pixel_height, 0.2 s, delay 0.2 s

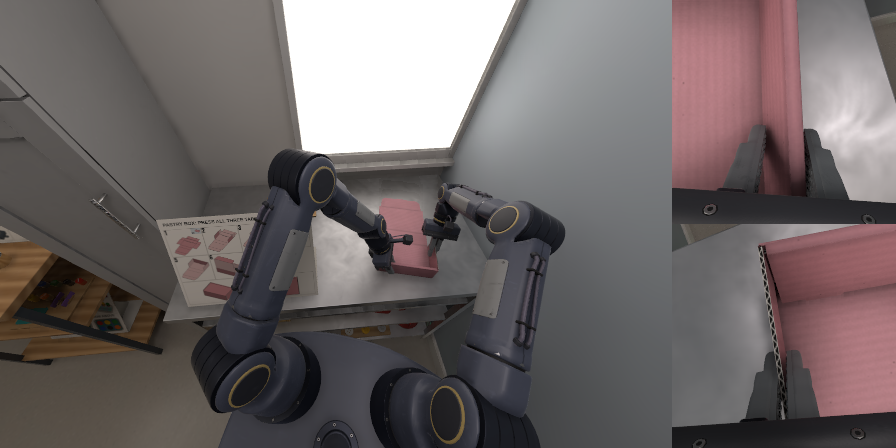R 349 705 421, -11 89 -45, -97 -1 23, 4. L 193 709 369, 42 90 -9, -26 2 -97, 27. Base. Head 12 52. Camera 740, 0 79 62, 100 0 0

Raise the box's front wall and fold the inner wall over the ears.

R432251035501503501496 L390262032498500501473 B500500500
